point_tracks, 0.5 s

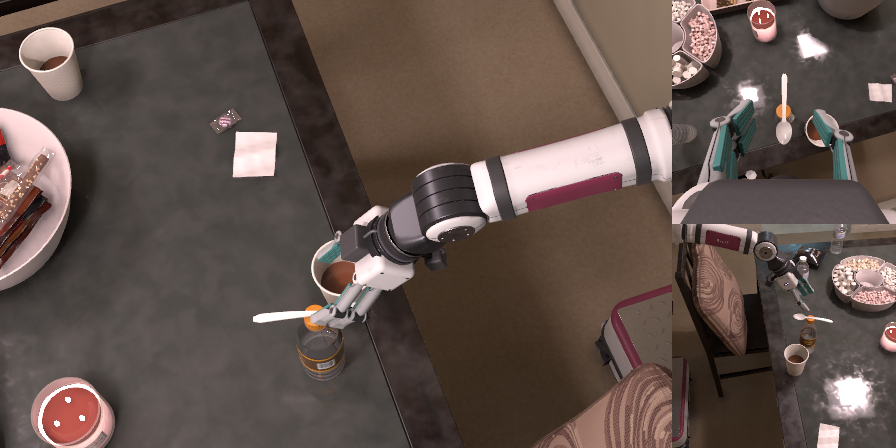R -7 77 1211, -52 41 75, -4 -89 45, 75. Camera 1405, -5 -45 -89
0: (382.4, 247.6, 1.120)
1: (331.0, 320.4, 1.189)
2: (327.9, 250.5, 1.232)

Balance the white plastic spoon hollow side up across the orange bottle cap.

0: (403.3, 236.7, 1.099)
1: (350.0, 313.4, 1.167)
2: (346.0, 238.9, 1.213)
